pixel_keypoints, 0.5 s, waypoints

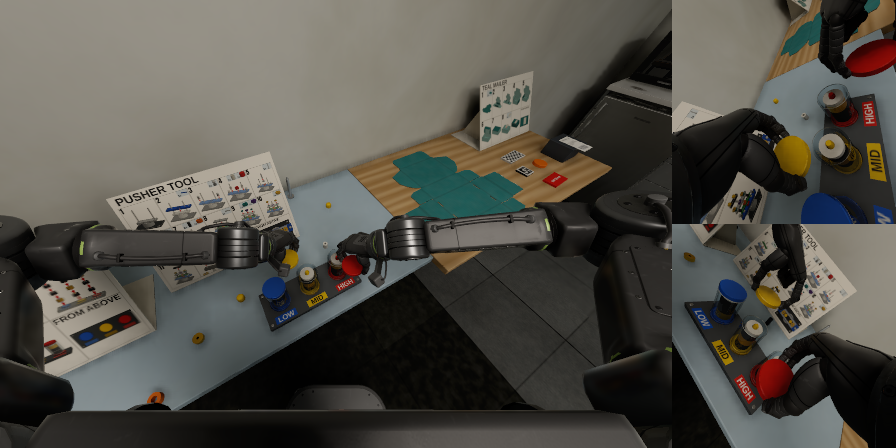R 43 100 565, 0 64 77, -77 -49 41, 52, tips 12 7 105, 20 71 106, 5 71 105, -9 35 47, -18 35 43. L -124 87 576, 0 64 77, -33 72 -61, 52, tips 12 -5 105, 20 -69 105, 5 -70 105, -9 -36 47, -18 -35 42. Base. Head 0 50. Camera 652, 0 -64 -77

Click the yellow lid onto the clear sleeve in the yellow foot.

R520515501526567506508548495t500517498i498491499m500491499r500500500l500500500 L443505500448562508457536492t501485499i499508499m500507499r500500500l500500500 B500500500
